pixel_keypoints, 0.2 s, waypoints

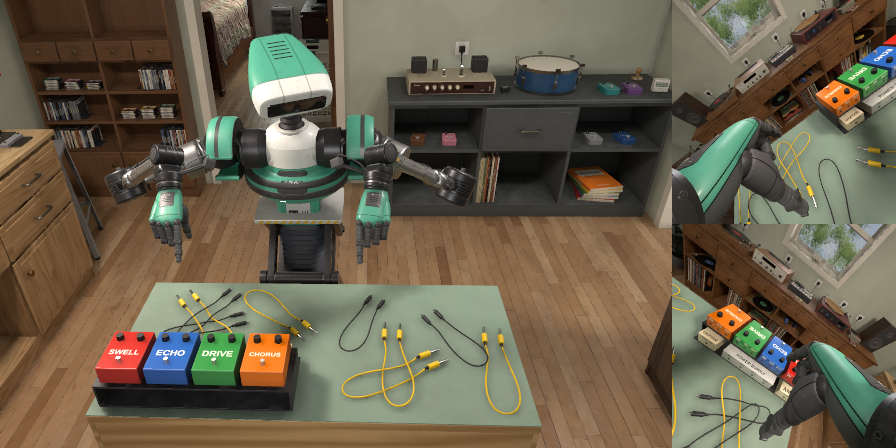R -367 53 1318, 12 88 45, 3 45 -89, 71, tips 15 -12 123, 15 104 124, 6 44 75, -10 40 66, -21 39 60. L 63 54 1292, -7 88 46, 14 -45 88, 71, tips 15 12 123, 15 -104 124, 6 -44 75, -10 -40 66, -21 -39 60. Base. Camera 992, -3 -85 -53

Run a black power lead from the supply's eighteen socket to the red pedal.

R337467501353521498345547503t500500500i500501500m500500500r500500500l501500500 L530465499527519502524549497t500500500i501498500m500500500r500500500l500500500 B500500500
